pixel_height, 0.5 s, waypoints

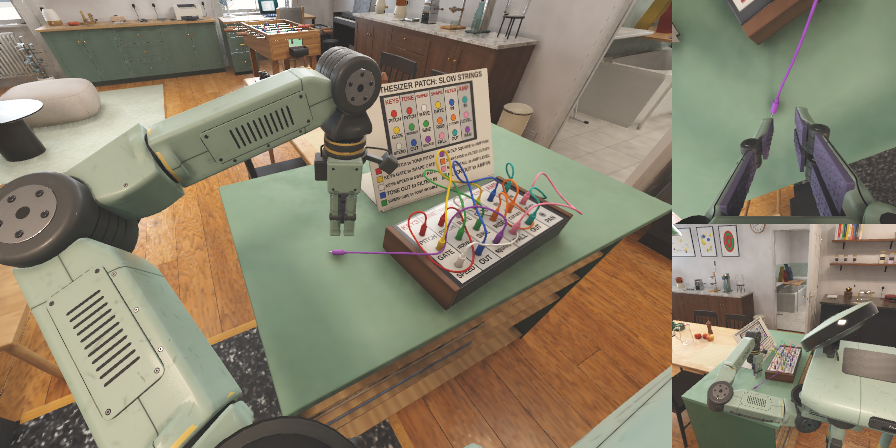R 12 352 387, -1 100 -1, -1 -1 -100, 24. Base. Head -26 43. Camera 469, 0 68 73, 100 0 0

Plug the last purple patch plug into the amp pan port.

R335228077501516503500
